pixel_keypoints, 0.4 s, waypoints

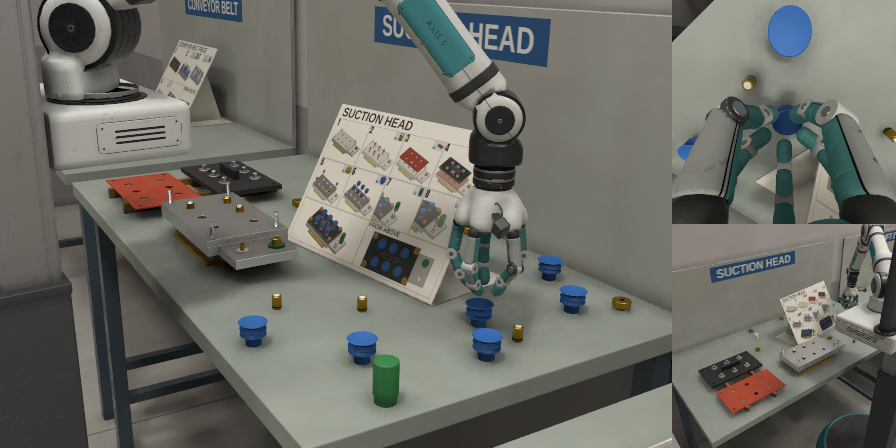R 226 86 1161, -1 95 31, -53 -27 80, 30, tips 0 -23 146, 21 -7 146, 13 18 146, -13 19 146, -21 -7 146. Base. Camera 526, 0 -95 -31

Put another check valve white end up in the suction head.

R689491470696617468669599473t500500500i500501500m500500501r499500500l500500500 B500500500
